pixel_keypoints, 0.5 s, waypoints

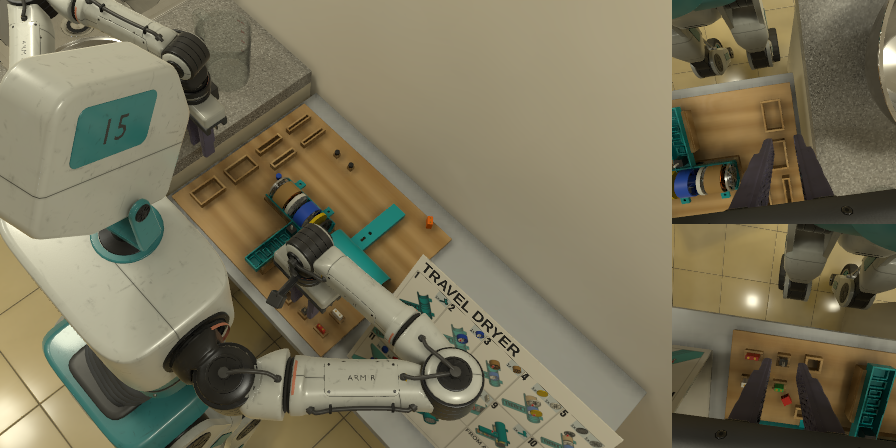R -60 154 1283, -7 45 89, -69 -67 29, 34. L -268 -161 1329, -7 46 89, -68 -67 29, 28. Base. Camera 1279, 7 -46 -89

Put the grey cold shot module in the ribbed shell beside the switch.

R469594523 L360325500359368500374391500 B500500500
